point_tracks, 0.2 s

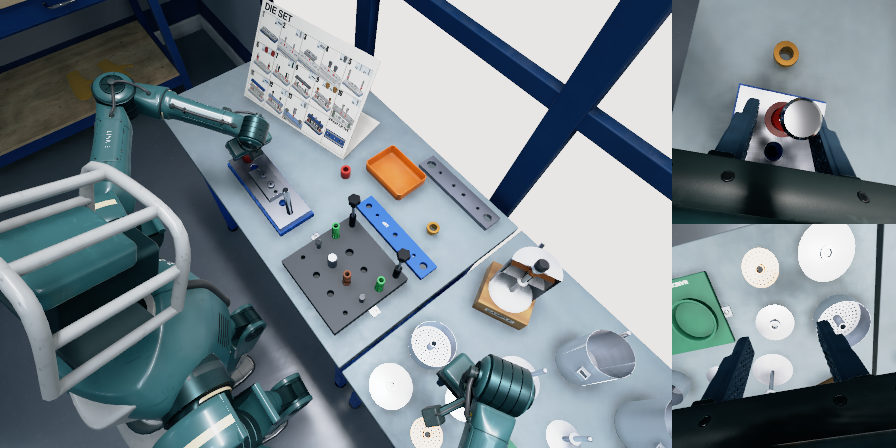R 214 306 691, 0 47 88, -60 -71 38, 62. L -257 -210 1117, -32 3 95, 80 -52 29, 47. Base. Camera 1808, 1 -48 -88
0: (479.0, 390.5, 0.586)
1: (473.8, 418.1, 0.676)
2: (440.6, 377.4, 0.707)
10: (249.0, 139.1, 1.003)
11: (254.6, 143.6, 1.126)
12: (234.0, 154.6, 1.107)
base: (0.000, 0.000, 0.000)

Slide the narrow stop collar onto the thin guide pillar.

0: (478.9, 390.6, 0.585)
1: (473.7, 418.1, 0.676)
2: (440.5, 377.5, 0.707)
10: (245.0, 125.0, 0.957)
11: (251.2, 131.2, 1.080)
12: (229.8, 142.5, 1.061)
